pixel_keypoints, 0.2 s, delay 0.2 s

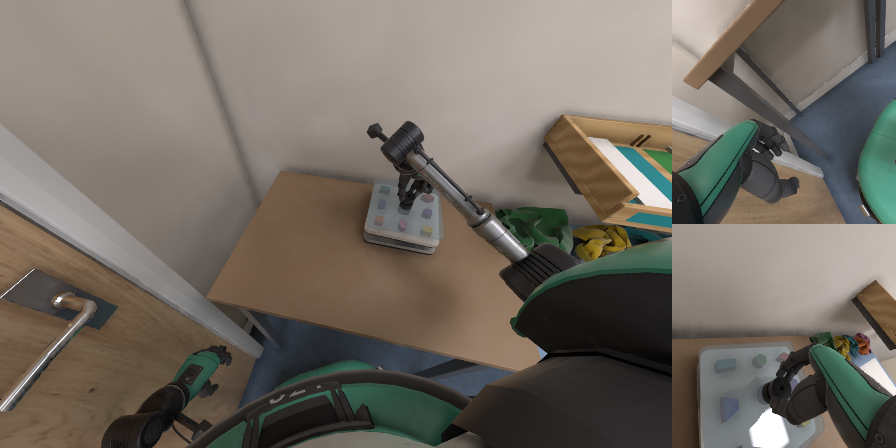R 202 -83 622, -2 63 78, 84 -41 35, 28, tips 16 25 124, 24 67 125, 6 69 125, -10 43 56, -22 42 51. L -303 392 585, -3 63 78, -21 76 -62, 40, tips 15 -19 125, 21 -74 125, 4 -74 125, -12 -75 122, -27 -77 109. Base. Camera 1352, 2 -63 -78

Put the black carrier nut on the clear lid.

R585400499564461496578448502t500499500i500501500m500501500r500500500l501499501 L364713500t501500499i500500500m500499500r500500500l500500500 B500500500
